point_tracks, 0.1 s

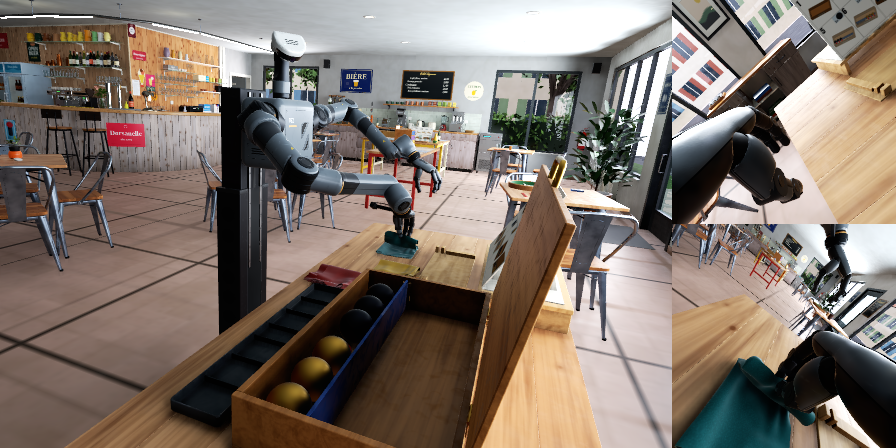R 239 39 1572, 4 88 47, 40 -44 80, 0, tips 17 44 121, 24 58 124, 6 57 124, -13 52 120. L 391 -148 1825, 6 98 21, -88 -4 47, 49, tips 17 -14 124, 27 -79 125, 6 -80 125, -16 -80 121. Base. Camera 495, 6 -96 -26
0: (400.9, 204.2, 1.516)
1: (398.9, 234.8, 1.564)
2: (400.5, 232.3, 1.580)
3: (0.017, 0.044, 0.121)
4: (0.024, 0.058, 0.124)
5: (0.006, 0.057, 0.124)
6: (-0.013, 0.052, 0.120)
10: (425.4, 160.3, 1.800)
11: (418.2, 188.4, 1.841)
12: (433.9, 188.5, 1.808)
13: (0.017, -0.014, 0.124)
14: (0.027, -0.079, 0.125)
15: (0.006, -0.080, 0.125)
16: (-0.016, -0.080, 0.121)
base: (0.000, 0.000, 0.000)

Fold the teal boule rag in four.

0: (400.7, 204.7, 1.514)
1: (398.8, 235.2, 1.562)
2: (400.4, 232.7, 1.578)
3: (0.021, 0.071, 0.106)
4: (0.023, 0.038, 0.116)
5: (0.006, 0.048, 0.119)
10: (425.4, 160.3, 1.800)
11: (418.1, 188.4, 1.841)
12: (433.9, 188.5, 1.808)
14: (0.026, -0.080, 0.125)
15: (0.006, -0.079, 0.125)
16: (-0.015, -0.080, 0.121)
